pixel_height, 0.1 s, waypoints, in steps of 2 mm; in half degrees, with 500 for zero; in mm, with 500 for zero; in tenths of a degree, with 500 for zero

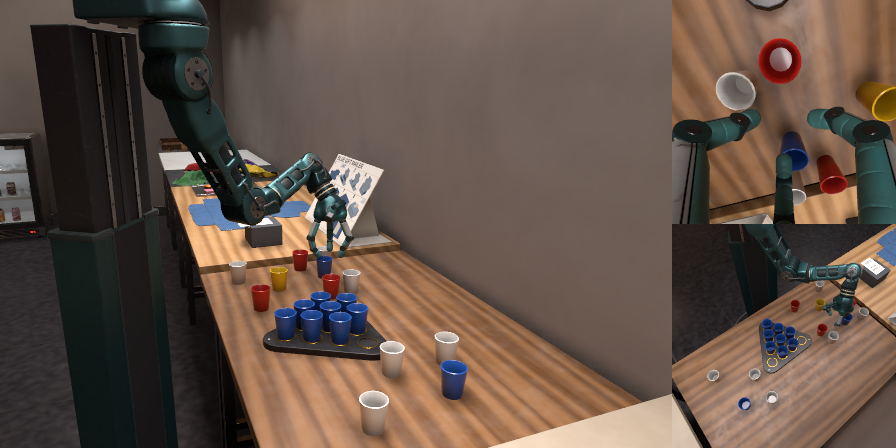R -14 459 1363, 0 100 -1, -87 0 49, 55, tips 0 -35 152, 31 18 152, -31 18 152. Base. Camera 1352, 0 27 96, 100 -1 0

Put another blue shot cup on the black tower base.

R325249436501508500499t500501500i501500500m501500500 B500500500
